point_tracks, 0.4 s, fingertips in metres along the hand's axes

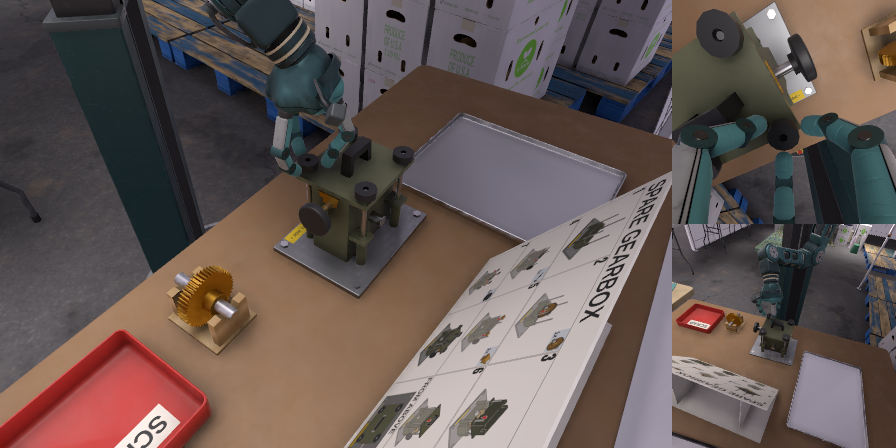R -41 -97 662, -1 70 71, -100 -6 4, 38, tips 0 -28 153, 24 14 152, -23 14 152. Base. Camera 571, 1 -71 -70
0: (303.1, 78.5, 0.577)
1: (326.3, 156.9, 0.661)
2: (286.1, 154.8, 0.663)
3 thumb: (0.000, -0.028, 0.153)
4 index: (0.024, 0.014, 0.152)
5 middle: (-0.023, 0.014, 0.152)
base: (0.000, 0.000, 0.000)

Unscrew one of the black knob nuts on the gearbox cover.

0: (303.2, 79.2, 0.579)
1: (320.6, 165.4, 0.649)
2: (293.3, 148.1, 0.678)
4 index: (0.023, 0.014, 0.152)
5 middle: (-0.023, 0.013, 0.152)
